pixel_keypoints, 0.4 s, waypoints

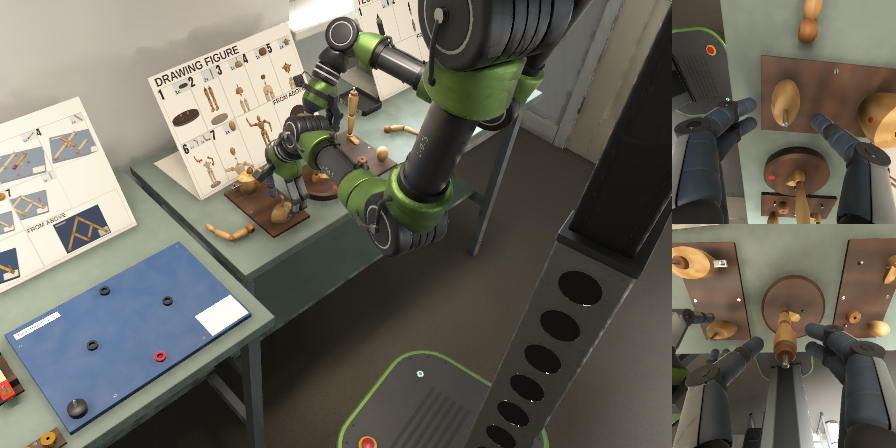R -41 -200 1403, -6 71 70, 67 -49 56, 44, tips 0 -31 146, 12 30 147, -12 31 146. L -118 -53 1377, -6 72 70, -69 -53 49, 58, tips 0 38 145, 12 -37 147, -12 -37 147. Base. Camera 990, 6 -71 -70

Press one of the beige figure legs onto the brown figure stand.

R484303499474376503488363496t500509500i500491500m500491501 L447401500435449501460478499t500500500i500499500m500499500 B500500500
